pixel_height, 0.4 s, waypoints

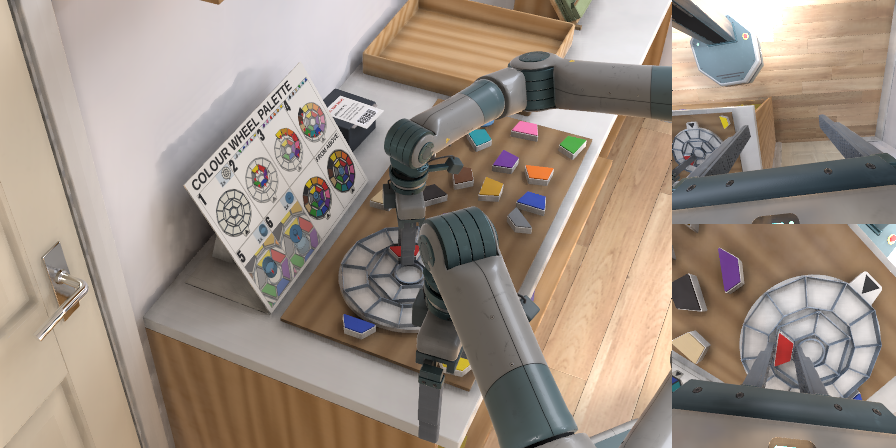R 101 1258 1269, 0 100 0, 6 0 -100, 38. L 114 968 724, 0 100 0, -38 0 -93, 128. Base. Camera 1302, -2 68 73, 100 3 0

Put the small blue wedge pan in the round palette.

R405245055500501500498 L445388334500500500500 B500500500
